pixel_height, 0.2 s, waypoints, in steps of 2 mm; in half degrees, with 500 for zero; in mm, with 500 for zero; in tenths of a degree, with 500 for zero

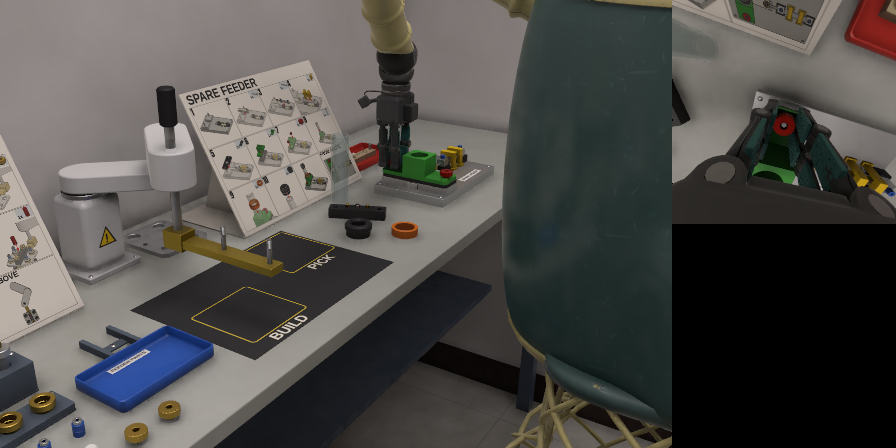R 128 528 1649, -1 100 0, 54 1 84, 25. Base. Camera 1449, 0 38 92, 100 0 0

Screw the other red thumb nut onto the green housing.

R393157460500518500490 B500500500
